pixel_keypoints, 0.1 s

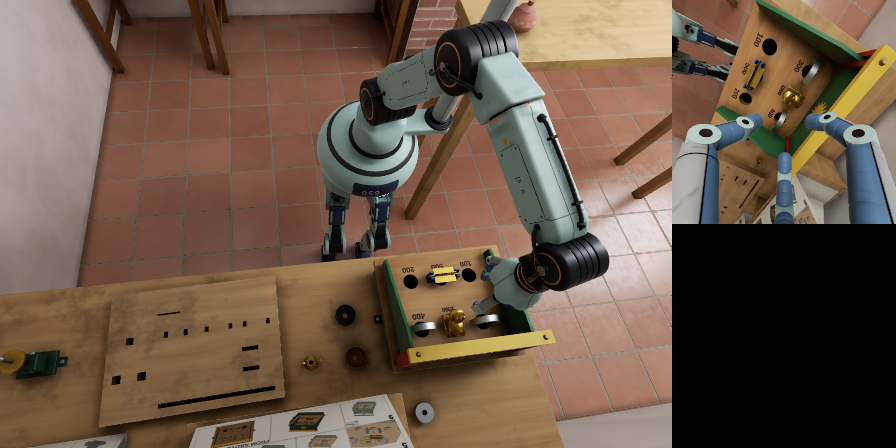R 323 146 775, -6 37 93, 13 92 -36, 56, tips 0 -36 147, 31 18 147, -31 19 147. Base. Camera 1870, 7 -43 -90

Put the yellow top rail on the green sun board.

done
